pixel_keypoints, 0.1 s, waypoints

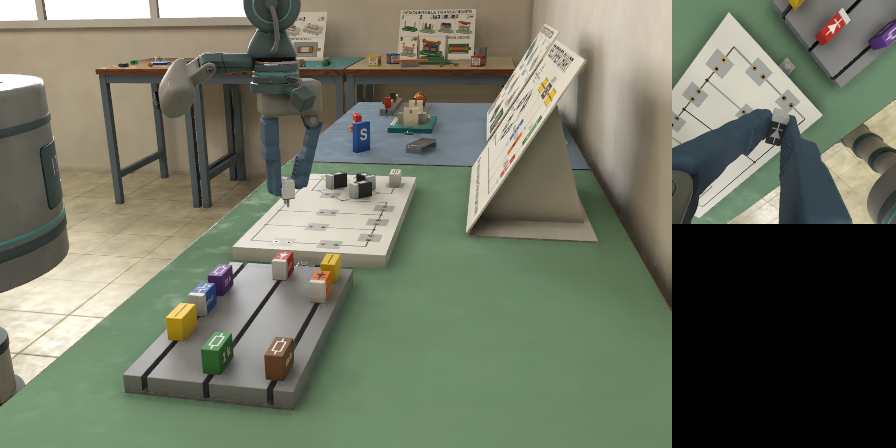R -81 -55 969, 1 95 31, -96 10 -28, 17. Base. Camera 356, -2 -95 -32

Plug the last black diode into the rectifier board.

R459304581468419578456421581 B500500500
